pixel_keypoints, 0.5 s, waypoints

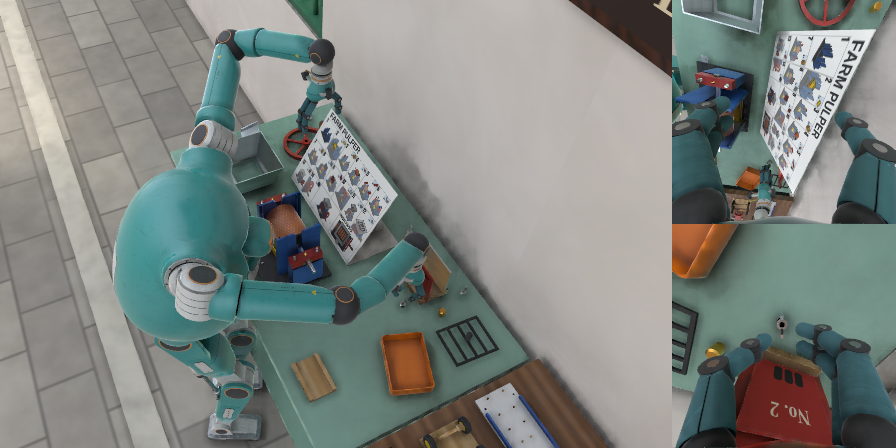R 201 205 1806, -4 63 77, -82 -46 34, 26, tips 0 -22 145, 12 21 146, -12 21 147. L -46 -316 1849, -3 63 77, 79 -45 41, 116, tips 0 67 145, 12 -66 146, -12 -66 146. Base. Camera 1581, 4 -63 -77

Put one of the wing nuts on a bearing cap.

R571582520571621520560612519t500500500i500500500m500500500 L484294500502328501464356499t500500500i500500501m500501501 B500500500
